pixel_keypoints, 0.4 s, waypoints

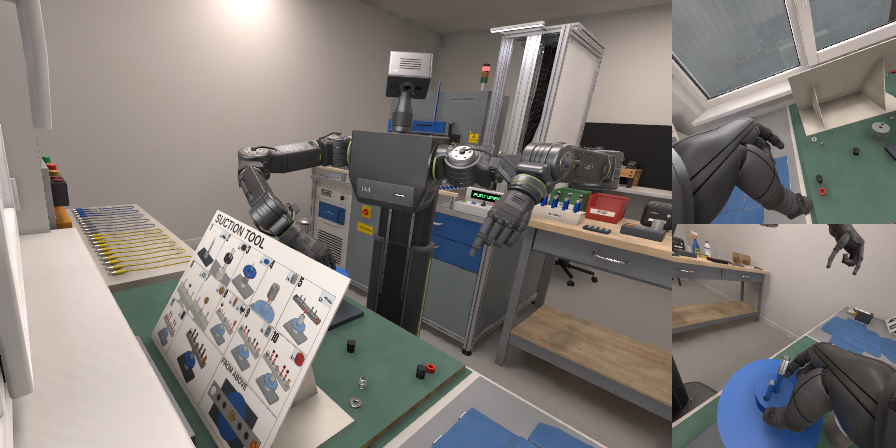R -34 114 888, 19 77 60, 87 15 -48, 26, tips 13 13 104, 13 66 105, 5 38 53, -9 36 47, -18 35 43. L 267 40 648, -36 83 42, 54 -18 82, 45, tips 13 0 104, 13 -79 106, 5 -37 62, -8 -34 55, -18 -33 50. Base. Camera 1273, 8 -96 -27

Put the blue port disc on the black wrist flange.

R474531510479579505490584513t503527493i502473493m500500500r500500500l500500500 L678447500i500500500m500500500r500500500l501500499 B500500500
